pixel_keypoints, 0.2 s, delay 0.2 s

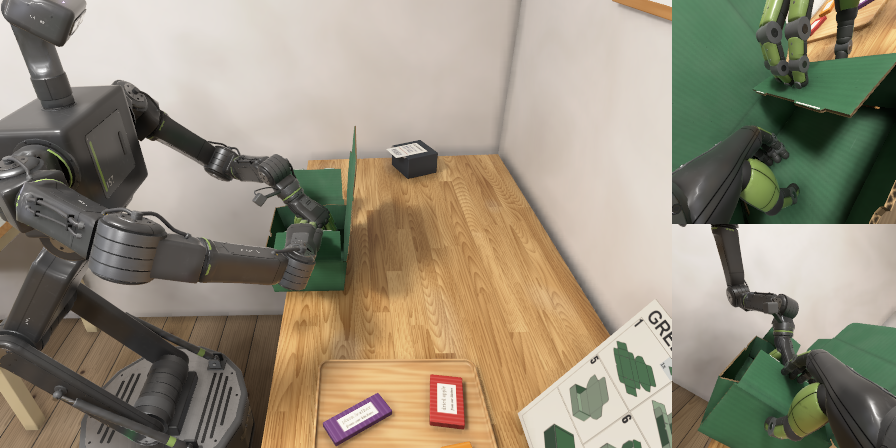R -80 68 1090, 6 42 91, 1 -91 42, 65, tips 15 11 125, 21 90 126, 4 92 125, -13 92 121, -28 93 108. L -57 58 1245, 5 84 54, -89 -20 40, 38, tips 15 -22 124, 21 -74 125, 4 -77 125, -12 -79 122, -27 -81 109. Base. Camera 1543, -5 -84 -55

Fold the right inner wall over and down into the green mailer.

R459501523464569504466526514t500503500i500497500m500494501r500492500l500493502 L473476503466530504488538502t500505501i500498500m500500500r500500500l500500500 B500500500
